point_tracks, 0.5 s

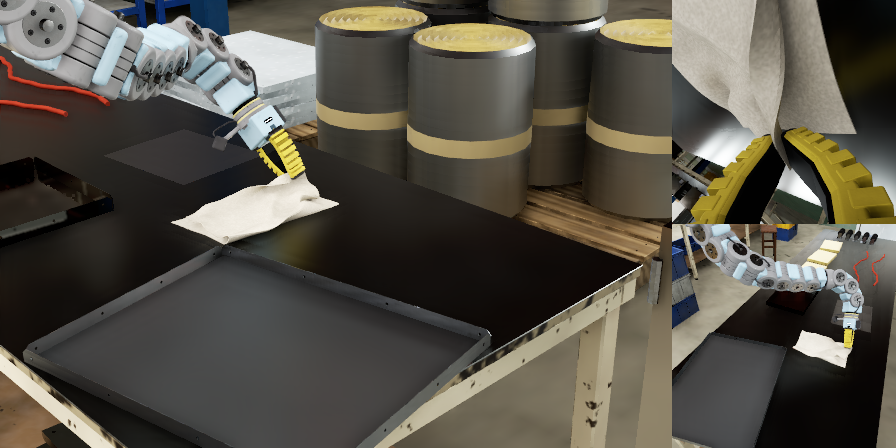R -76 -91 1901, 59 81 2, -40 27 88, 0. Camera 729, -2 -91 -41
0: (257.3, 123.0, 1.899)
1: (296.8, 173.0, 1.892)
2: (292.8, 176.4, 1.910)

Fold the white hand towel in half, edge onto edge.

0: (257.3, 123.1, 1.899)
1: (299.1, 171.2, 1.882)
2: (290.6, 178.5, 1.920)
